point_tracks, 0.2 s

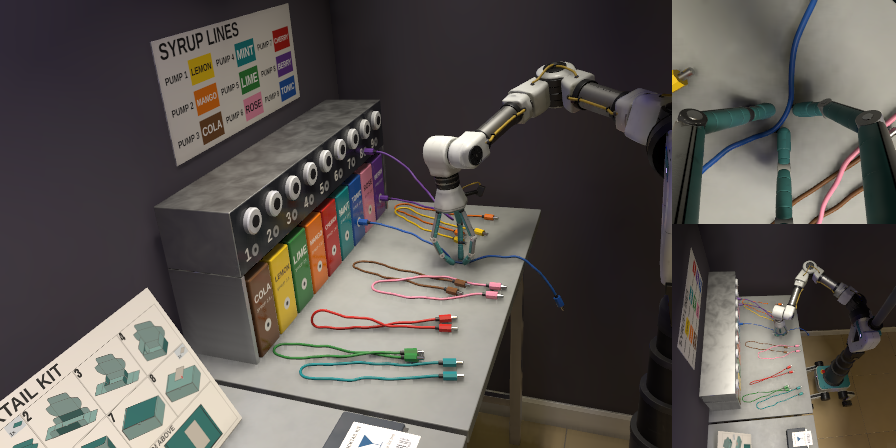R 319 91 1662, 21 91 36, -35 41 -84, 22, tips 0 -17 199, 15 9 199, -16 9 199. Base. Camera 1681, -10 -91 -41
0: (451.8, 215.7, 1.619)
1: (459.9, 254.4, 1.680)
2: (456.7, 261.9, 1.644)
3: (0.000, -0.017, 0.199)
4: (0.015, 0.009, 0.199)
5: (-0.016, 0.009, 0.199)
base: (0.000, 0.000, 0.000)

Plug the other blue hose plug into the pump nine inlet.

0: (451.9, 216.5, 1.620)
1: (459.8, 255.8, 1.678)
2: (457.2, 262.0, 1.648)
3: (0.000, -0.012, 0.199)
4: (0.011, 0.007, 0.199)
5: (-0.012, 0.007, 0.199)
